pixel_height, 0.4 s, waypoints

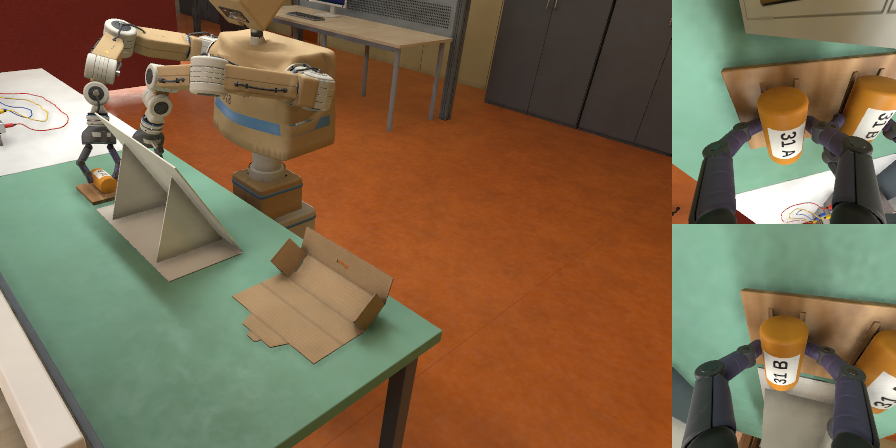R -639 655 1352, 3 94 -34, 73 21 66, 42, tips 0 -30 145, 0 28 146. L -546 656 1411, -33 94 7, -71 -20 -67, 41, tips 0 29 145, 0 -29 146. Base. Camera 695, 3 49 87, 100 -6 0

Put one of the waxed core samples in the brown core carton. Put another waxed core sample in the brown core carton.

R101167068500499499485t500528490i500462484 L140161072500500500485t500473490i500539484 B500500500
